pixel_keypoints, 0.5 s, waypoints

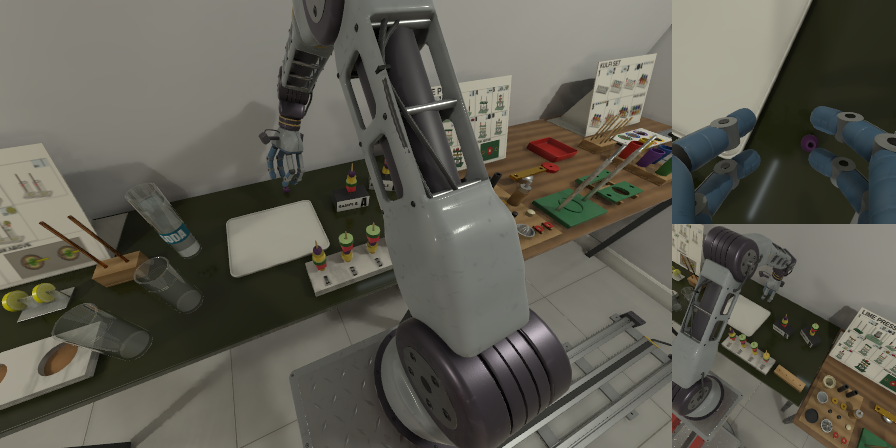R -164 -147 706, -22 82 53, -74 -50 45, 40, tips 18 -28 146, 18 28 146, -18 28 146, -18 -28 146. Base. Head -21 48. Camera 519, 0 -66 -75

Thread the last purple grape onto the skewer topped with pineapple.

R448382555448440555440430549t500501500i500499500m500500500r500500500
